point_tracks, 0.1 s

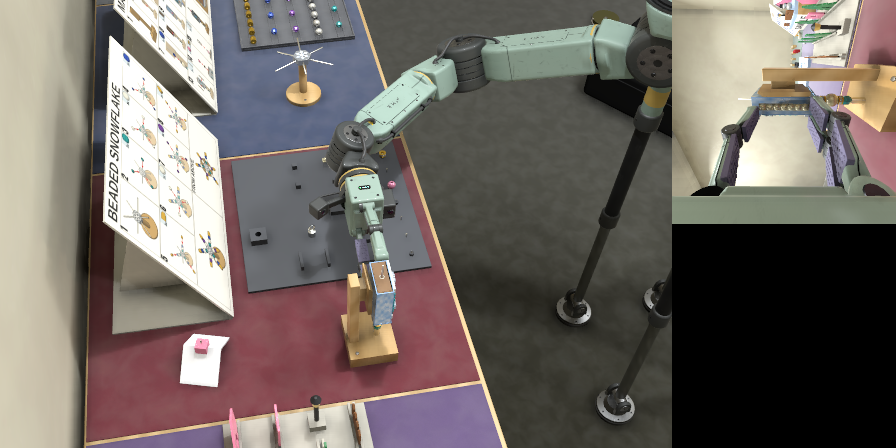R 64 63 1240, 17 77 -62, 0 63 78, 63. Base. Camera 1110, 0 -66 -75
0: (362.8, 204.5, 1.314)
1: (379.4, 248.8, 1.207)
2: (376.8, 282.0, 1.272)
base: (0.000, 0.000, 0.000)

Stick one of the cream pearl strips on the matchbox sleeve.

0: (362.8, 204.6, 1.314)
1: (379.5, 245.8, 1.202)
2: (376.7, 284.7, 1.278)
